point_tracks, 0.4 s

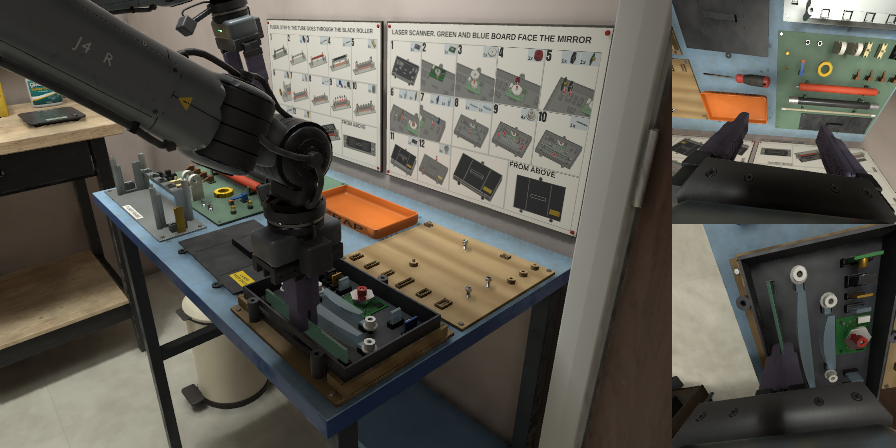R -40 112 615, 4 91 41, 78 -28 55, 3. L -158 -255 935, 20 85 50, -53 -34 78, 94. Base. Camera 385, -3 -91 -41
0: (295.4, 225.9, 0.565)
1: (294.4, 318.5, 0.608)
2: (309.8, 311.2, 0.621)
10: (230.6, 18.5, 0.875)
11: (238.3, 82.5, 0.979)
12: (262.5, 90.1, 0.890)
base: (0.000, 0.000, 0.000)

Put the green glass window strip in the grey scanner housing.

0: (295.6, 228.5, 0.566)
1: (289.6, 323.0, 0.606)
2: (314.9, 311.0, 0.626)
